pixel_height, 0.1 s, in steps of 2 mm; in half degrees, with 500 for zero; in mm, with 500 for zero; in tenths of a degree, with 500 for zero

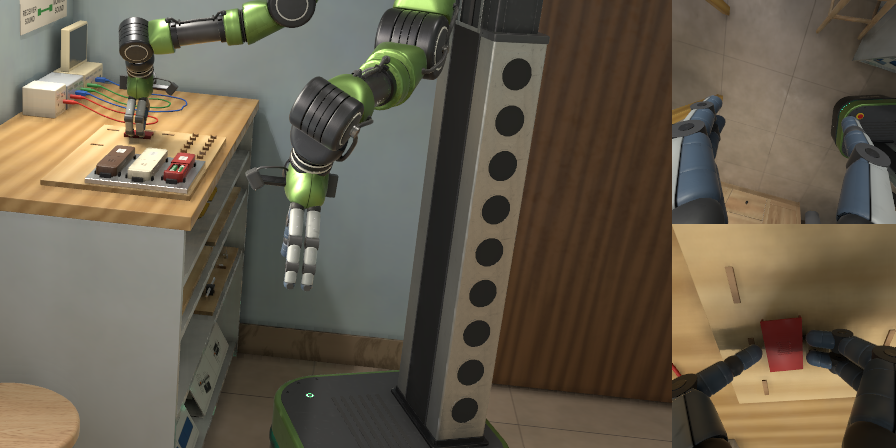R -395 597 2214, 0 100 -2, -1 -2 -100, 43, tips 0 -30 130, 12 29 130, -12 30 131. L -11 516 1303, -7 99 -10, -14 9 99, 126, tips 0 75 145, 12 -74 147, -12 -74 147. Base. Camera 1413, 3 33 94, 100 -10 0

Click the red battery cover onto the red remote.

R138135406500500500501t500500500i500500500m500500500 L292262448 B500500500
